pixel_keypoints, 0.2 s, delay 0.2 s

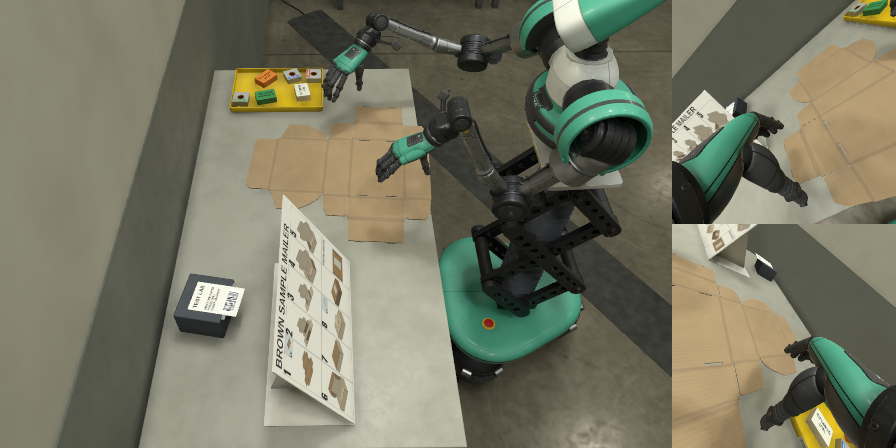R 31 -399 1742, -14 73 67, -70 40 -59, 96, tips 15 -12 123, 21 106 124, 4 106 125, -13 107 122, -28 104 102. L 170 -132 1438, 0 63 77, 100 0 0, 96, tips 15 12 123, 21 -106 124, 4 -106 125, -13 -107 122, -28 -104 102. Base. Camera 1208, 0 -63 -77

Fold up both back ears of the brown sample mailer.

R515250496521297497496313496t500500500 L571366500 B500500500
